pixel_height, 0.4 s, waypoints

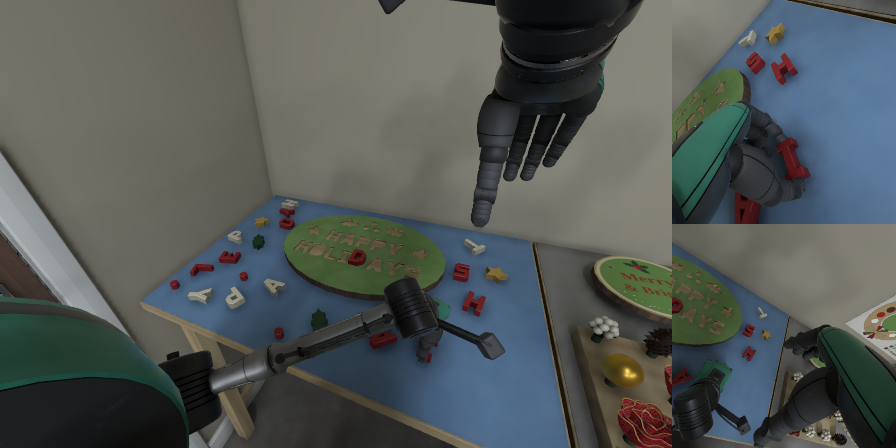R 157 140 271, 0 100 0, 55 0 84, 96, tips 15 -12 123, 21 106 124, 4 106 125, -13 107 122, -28 104 102. L 156 502 336, 0 100 0, -57 0 -82, 29, tips 15 -15 125, 16 -75 125, 6 -44 71, -10 -40 63, -21 -39 57. Base. Head 33 29. Camera 521, -2 55 84, 100 5 0

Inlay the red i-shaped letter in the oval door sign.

R491187381 L426328052500499500485t501481497i502518496m500500495r500500495l500500497
